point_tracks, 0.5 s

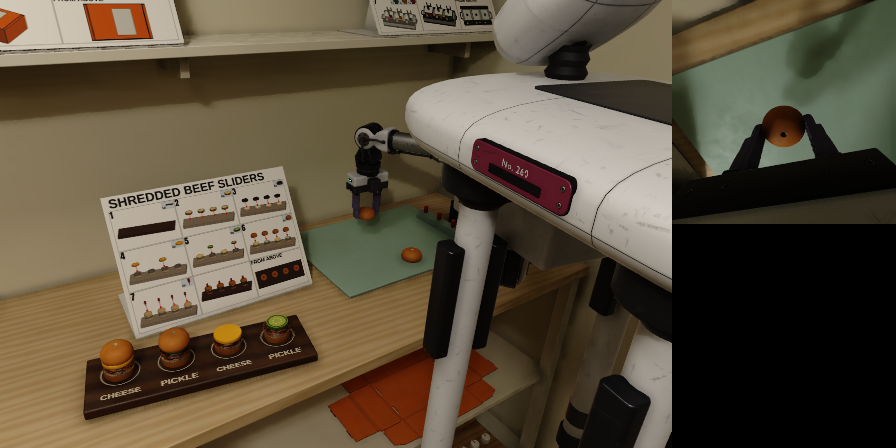R 86 -35 1432, -2 90 44, 88 -19 43, 54. Base. Camera 673, 2 -90 -43
0: (366.9, 171.6, 1.380)
1: (353.8, 213.1, 1.416)
2: (375.7, 208.5, 1.448)
base: (0.000, 0.000, 0.000)

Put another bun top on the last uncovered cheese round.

0: (355.5, 165.0, 1.306)
1: (342.5, 208.9, 1.344)
2: (364.8, 204.4, 1.374)
